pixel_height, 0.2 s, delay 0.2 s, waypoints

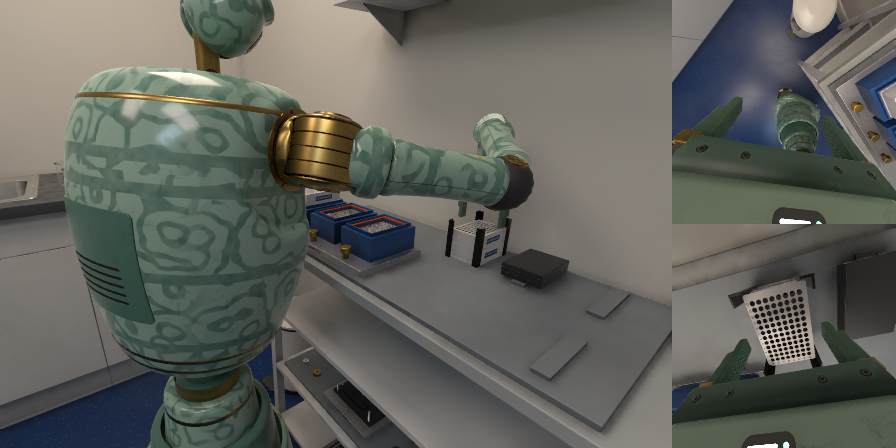R 372 283 871, 0 100 0, 60 0 -80, 99. L -349 181 1099, 0 100 1, 96 0 -26, 110. Base. Camera 400, 0 33 94, 100 -1 0

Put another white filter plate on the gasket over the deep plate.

R480218112500500500500 L220160218 B500500500
